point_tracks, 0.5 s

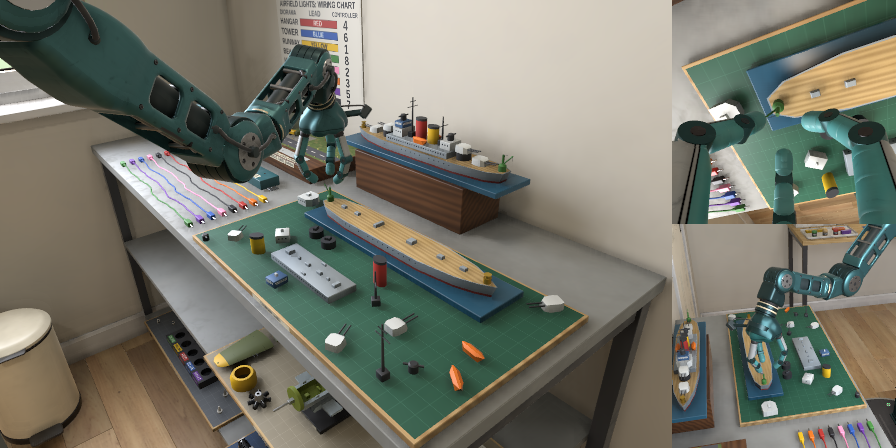R -19 -105 1037, 5 89 46, -21 46 -86, 40, tips 0 -29 152, 24 14 152, -24 14 152. Base. Camera 491, -5 -89 -46
0: (322.1, 116.2, 0.981)
1: (329.0, 167.5, 1.062)
2: (322.7, 178.3, 1.011)
3: (0.000, -0.029, 0.152)
4: (0.024, 0.014, 0.152)
5: (-0.024, 0.014, 0.152)
base: (0.000, 0.000, 0.000)

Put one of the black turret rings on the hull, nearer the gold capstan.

0: (306.8, 153.2, 0.933)
1: (311.0, 204.1, 1.015)
2: (312.1, 217.3, 0.961)
4: (0.025, 0.014, 0.152)
5: (-0.025, 0.014, 0.152)
